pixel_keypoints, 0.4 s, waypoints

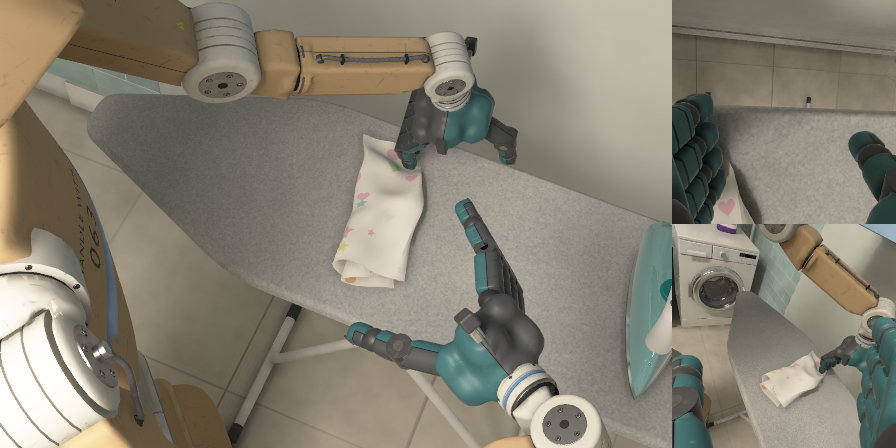R 105 74 1168, -50 -54 68, 76 -65 4, 156, tips 0 -96 181, 43 93 184, 14 93 184, -14 93 184, -43 93 184. L 205 -130 1614, 20 34 92, 94 21 -28, 129, tips 0 79 180, 43 -76 183, 14 -76 183, -14 -76 183, -43 -76 183. Camera 2240, 5 -51 -86

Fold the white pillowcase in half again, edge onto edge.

R647685500t500500500i500500500m500500500r500500500l500500500 L617327496668387496582364496t500499500i500501500m500501500r500501500l500500499
